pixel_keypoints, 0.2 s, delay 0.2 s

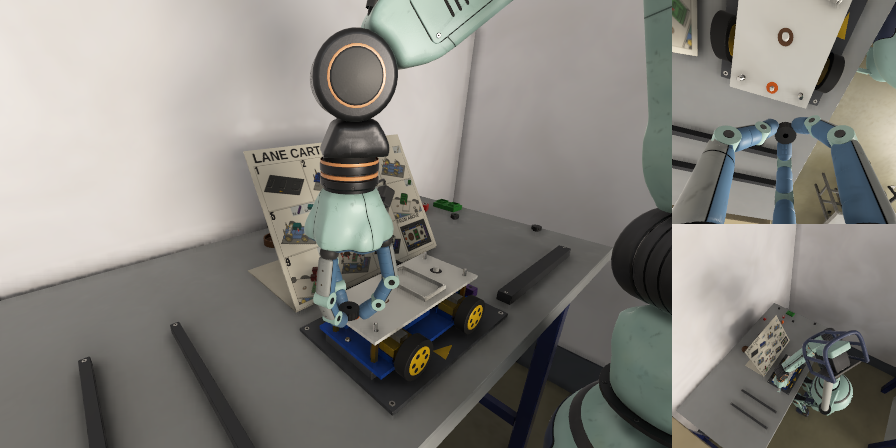R 14 99 396, 1 93 37, 46 33 -83, 19, tips 0 -16 146, 16 9 146, -15 9 146. Base. Camera 360, 0 -93 -37

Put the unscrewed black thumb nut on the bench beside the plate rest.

R479540497483665484480685509t500512494i484490491m516490491
